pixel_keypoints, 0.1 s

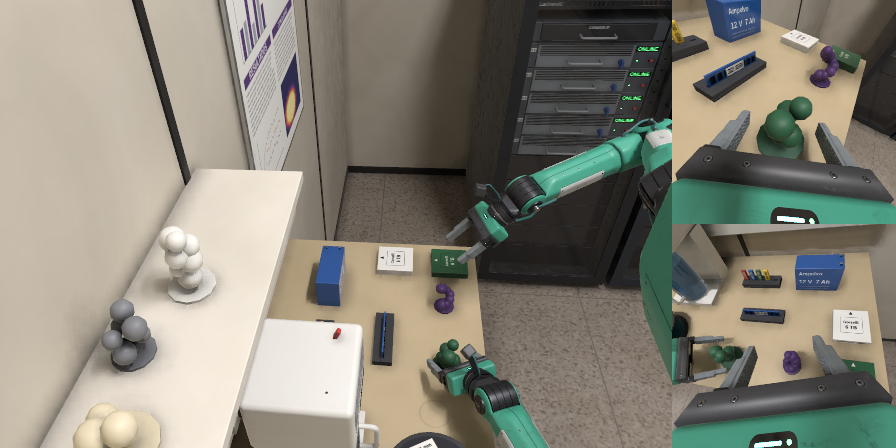R 307 59 1360, -70 62 36, -16 -63 76, 77. L 277 326 1309, -27 -19 95, 94 -25 22, 91. Camera 1158, -5 -76 -65

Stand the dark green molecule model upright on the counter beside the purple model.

R657489500 L637732499632688499591708499
